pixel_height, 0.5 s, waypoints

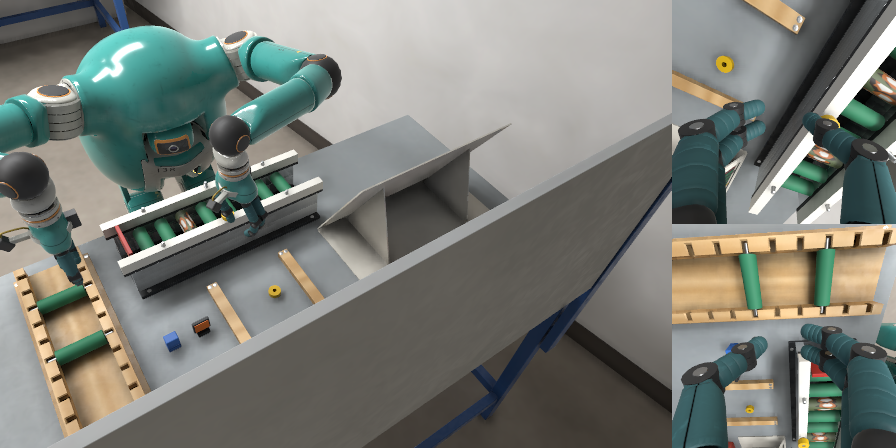R -444 800 575, 0 100 0, -56 1 83, 32, tips 0 -25 145, 12 24 146, -12 24 146. L -160 838 737, 0 100 1, -86 -1 51, 36, tips 0 27 146, 12 -26 146, -12 -26 147. Base. Camera 984, 4 75 66, 100 -5 0

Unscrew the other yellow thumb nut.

R072268184500500501501t500500500i500500500m500500500 L229207155500616501499t500500500i500499501m500500500 B500500500
